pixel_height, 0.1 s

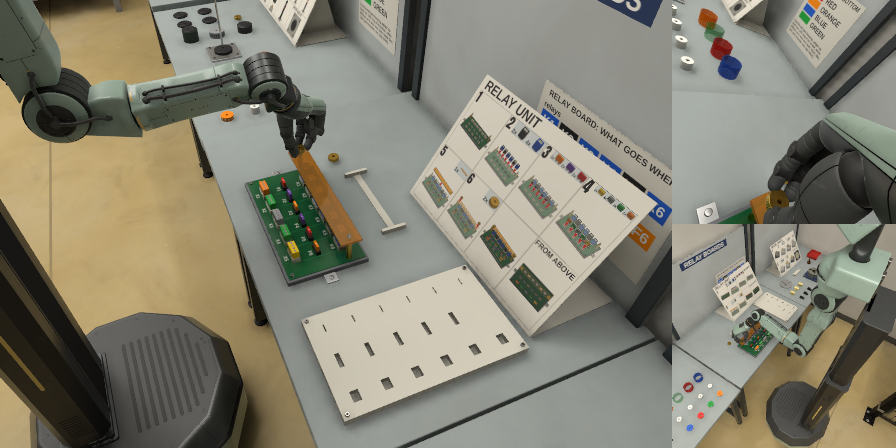R -85 692 948, -1 100 0, 50 0 87, 16, tips 20 35 149, 31 70 150, 8 71 150, -13 52 67. Base. Camera 784, 0 71 71, 100 1 0

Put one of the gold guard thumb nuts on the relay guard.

R299144092500529499485t503518495i498489496m499493497r500500500
